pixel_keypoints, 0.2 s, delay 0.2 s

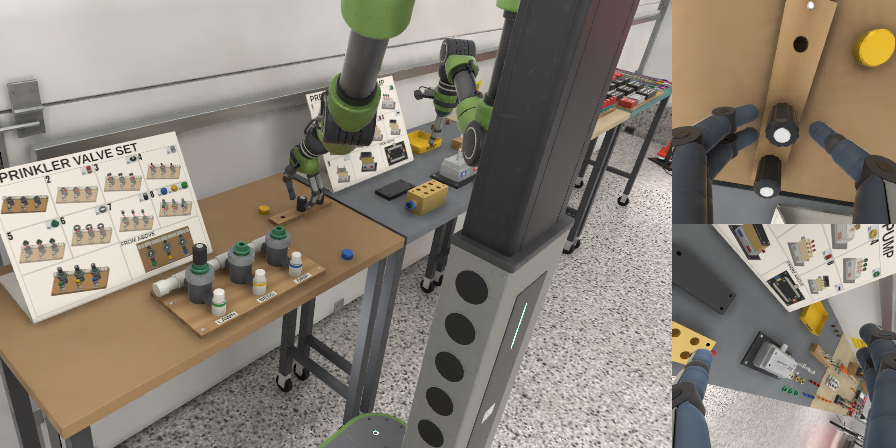R 275 -310 1640, -15 25 96, 0 -97 25, 126, tips 0 -75 146, 12 74 147, -12 74 147. L -96 -70 1580, -10 86 50, -82 -36 45, 45, tips 0 31 145, 12 -30 146, -12 -30 146. Camera 792, 11 -86 -50

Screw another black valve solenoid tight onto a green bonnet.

R607311500i500500500m500500500 L468407503457460501473471504t500499500i500501500m500501500
